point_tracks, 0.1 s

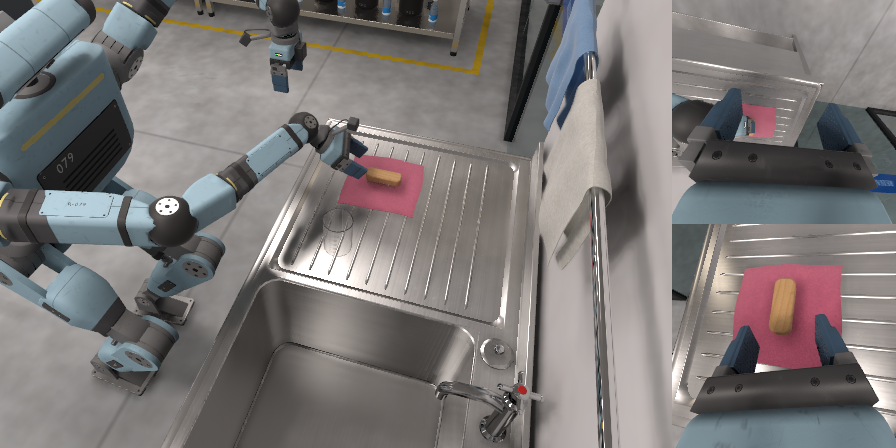R 62 -161 1259, 81 42 41, -7 76 -64, 70. L -122 -381 1255, 0 65 76, 29 -73 62, 94. Camera 1831, 0 -65 -76
0: (320.5, 137.7, 1.211)
1: (359.5, 148.8, 1.288)
2: (358.2, 172.6, 1.230)
10: (283.9, 30.6, 1.163)
11: (295.1, 63.1, 1.290)
12: (279.4, 87.2, 1.220)

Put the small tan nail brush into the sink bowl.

0: (320.5, 137.8, 1.211)
1: (359.7, 148.9, 1.288)
2: (358.2, 172.7, 1.230)
10: (283.9, 30.6, 1.162)
11: (295.2, 63.1, 1.289)
12: (279.4, 87.2, 1.219)
